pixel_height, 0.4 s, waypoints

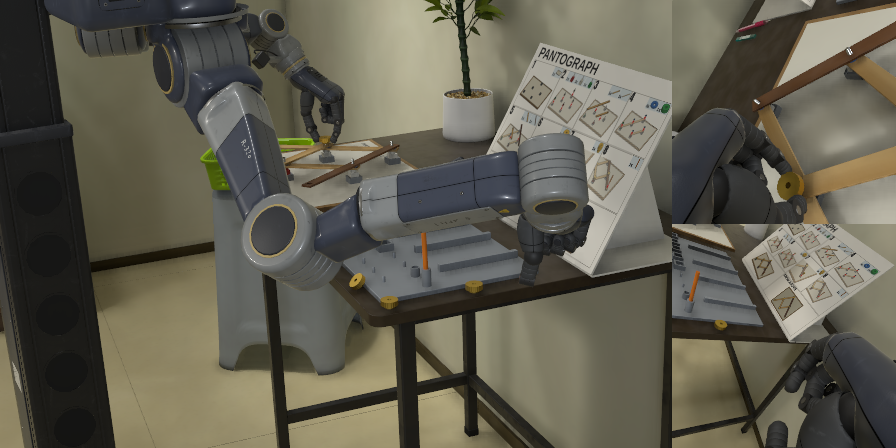R 203 495 1233, -8 95 30, 33 -26 91, 16, tips 18 25 107, 17 68 108, 6 43 74, -10 40 66, -22 39 60. L -57 562 2164, 0 100 0, -93 0 36, 10, tips 17 -30 124, 15 -66 126, 6 -44 69, -10 -41 62, -22 -41 56. Base. Camera 629, -2 33 94, 100 6 0

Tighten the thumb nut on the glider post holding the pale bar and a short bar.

R532267134500500500501t500500500i500500500m500500500r500500499l500501500 L324135067500500500490t495489497i504512497m500500500l500500500 B500500500
